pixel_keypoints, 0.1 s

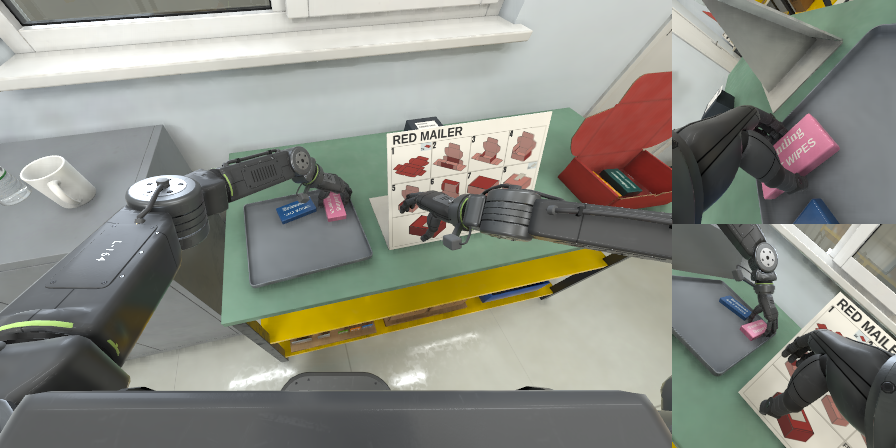R 174 -2 557, -17 48 86, -45 -81 37, 64, tips 13 1 104, 17 78 105, 3 78 105, -11 78 102, -24 80 90. L -6 -64 753, 1 52 85, -97 20 -11, 61, tips 12 -1 105, 18 -72 106, 3 -77 106, -11 -78 102, -23 -77 91. Base. Head 0 54. Camera 1360, 0 -58 -81

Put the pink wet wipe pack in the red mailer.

R605448501588519501566475501t500500500i500500500m500500500r500500500l500500500 L497424494485469495508462495t500500500i500506500m500500500r500500500l499498499 B500500500 E500500
